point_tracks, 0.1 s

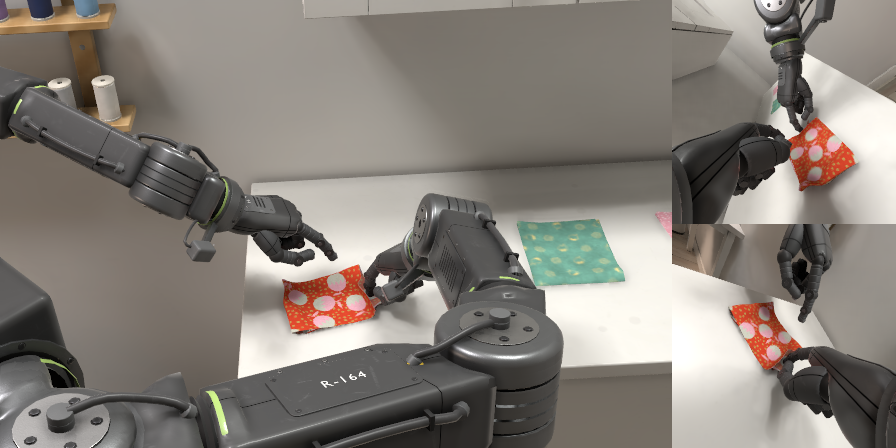R 81 105 1119, 13 79 60, -53 -46 71, 0, tips 27 66 79, 24 92 101, 5 34 54, -8 32 49, -18 32 45. L -59 51 1127, 18 71 69, -93 35 -11, 0, tips 29 -67 79, 24 -94 101, 5 -33 58, -8 -31 52, -20 -30 52. Camera 1606, -4 -81 -59
0: (392.1, 232.0, 1.046)
1: (405.9, 312.7, 1.112)
2: (396.4, 304.2, 1.126)
3: (0.027, 0.066, 0.079)
4: (0.024, 0.092, 0.101)
5: (0.005, 0.034, 0.054)
6: (-0.008, 0.032, 0.049)
7: (-0.018, 0.032, 0.045)
10: (264.6, 193.4, 1.045)
11: (279.5, 266.9, 1.126)
12: (294.6, 261.2, 1.128)
13: (0.029, -0.067, 0.079)
14: (0.024, -0.094, 0.101)
15: (0.005, -0.033, 0.058)
16: (-0.008, -0.031, 0.052)
17: (-0.020, -0.030, 0.052)

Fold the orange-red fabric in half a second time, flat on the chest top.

0: (392.1, 233.1, 1.047)
1: (406.5, 313.8, 1.112)
2: (397.0, 305.4, 1.126)
3: (0.028, 0.066, 0.080)
4: (0.024, 0.089, 0.103)
5: (0.005, 0.033, 0.054)
7: (-0.018, 0.031, 0.046)
10: (265.3, 193.0, 1.045)
11: (279.5, 267.0, 1.126)
12: (295.1, 261.2, 1.129)
13: (0.028, -0.067, 0.079)
14: (0.024, -0.093, 0.102)
15: (0.004, -0.034, 0.054)
16: (-0.008, -0.031, 0.050)
17: (-0.018, -0.031, 0.047)
